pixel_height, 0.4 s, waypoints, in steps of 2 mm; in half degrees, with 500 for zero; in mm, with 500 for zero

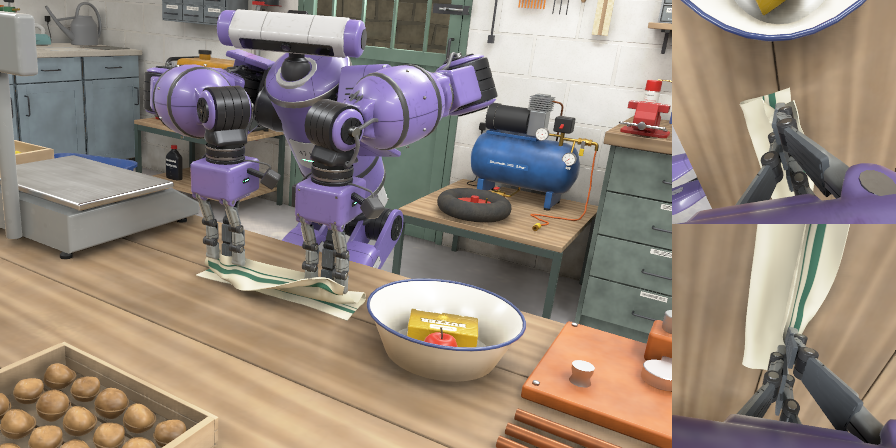R -160 410 1049, 2 100 4, -45 5 -89, 0. L 14 411 962, 2 100 4, -45 5 -89, 0. Camera 1264, 2 31 95, 100 -7 0

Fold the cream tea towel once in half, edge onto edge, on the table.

R224257422500498501501 L325284422499499500500
